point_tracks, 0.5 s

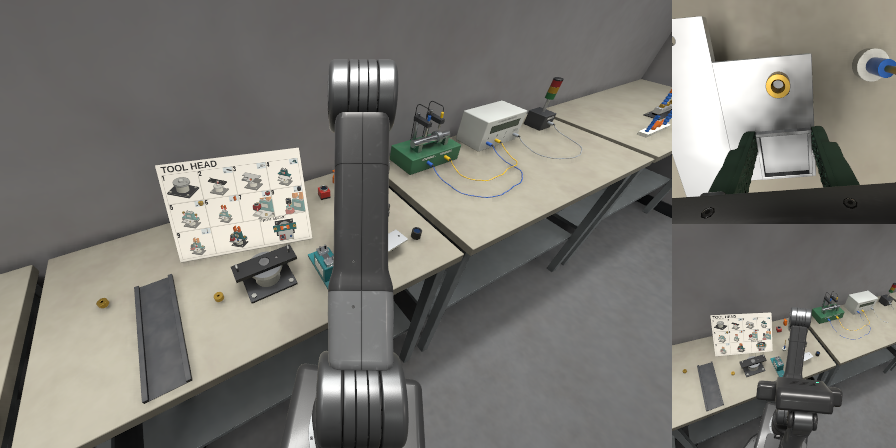R 105 11 963, 0 73 68, -59 -55 59, 46. Base. Camera 736, 0 -73 -68
0: (371.1, 196.7, 0.881)
1: (374.9, 232.3, 0.943)
2: (361.3, 220.7, 0.982)
base: (0.000, 0.000, 0.000)

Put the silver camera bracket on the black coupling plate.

0: (364.0, 190.8, 0.838)
1: (369.8, 225.8, 0.908)
2: (353.6, 219.3, 0.930)
